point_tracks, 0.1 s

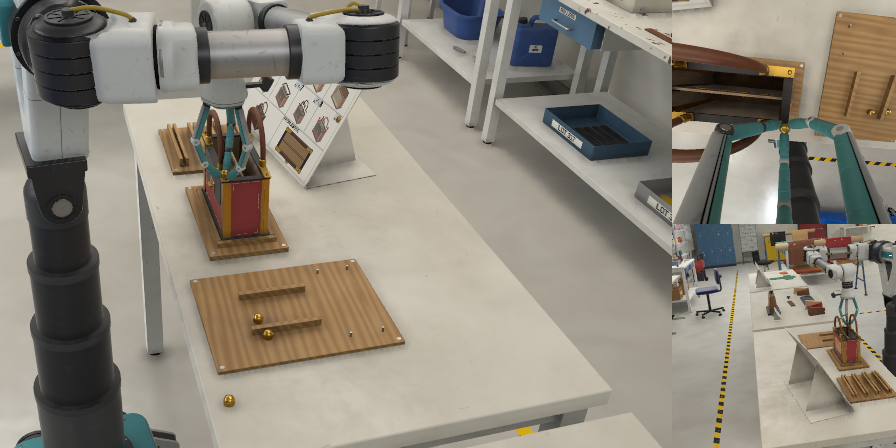R -211 -99 1545, -7 85 53, -11 52 -85, 13, tips 0 -12 199, 12 7 199, -11 6 199. Base. Camera 909, 8 -85 -53
0: (223.6, 112.7, 1.482)
1: (225.6, 166.8, 1.559)
2: (221.8, 174.8, 1.531)
3: (0.000, -0.012, 0.199)
4: (0.012, 0.007, 0.199)
5: (-0.011, 0.006, 0.199)
base: (0.000, 0.000, 0.000)

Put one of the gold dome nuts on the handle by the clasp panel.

0: (223.2, 114.4, 1.483)
1: (224.5, 169.9, 1.555)
2: (222.1, 174.8, 1.538)
3: (0.000, -0.003, 0.196)
4: (-0.004, 0.000, 0.193)
5: (0.003, 0.000, 0.193)
